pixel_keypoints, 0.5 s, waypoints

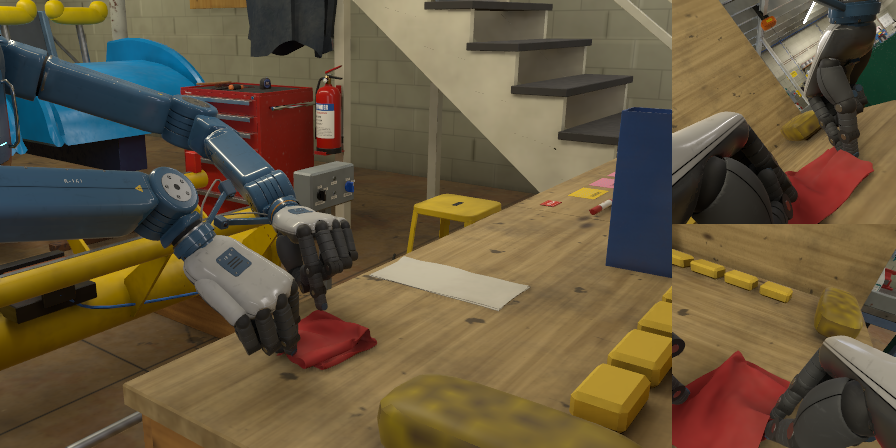R -79 181 1045, 24 83 51, 77 15 -62, 0, tips 24 54 178, 26 73 179, 9 61 99, -14 57 89, -30 57 80. L -25 126 1158, 29 92 -27, -40 38 84, 0, tips 30 -63 114, 24 -68 177, 9 -62 106, -14 -57 94, -32 -55 85. Camera 1345, -1 -96 -28

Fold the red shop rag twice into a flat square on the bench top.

R423578498442670497452675497t499519493i500484493m500500492r500501492l500502494 L464512500482614500487609500t500500500i500500500m500500500r500500500l500500500
